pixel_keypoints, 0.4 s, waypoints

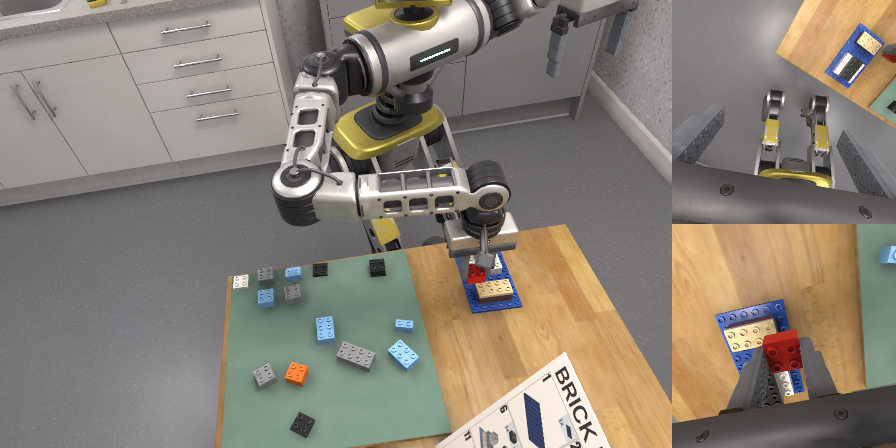R 254 84 886, 12 68 72, -99 14 4, 30. L 406 -273 794, 12 68 72, -91 37 -19, 110. Base. Camera 823, -13 -68 -72

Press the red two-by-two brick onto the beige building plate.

R666505511664569511653571509 L765141500 B500500500
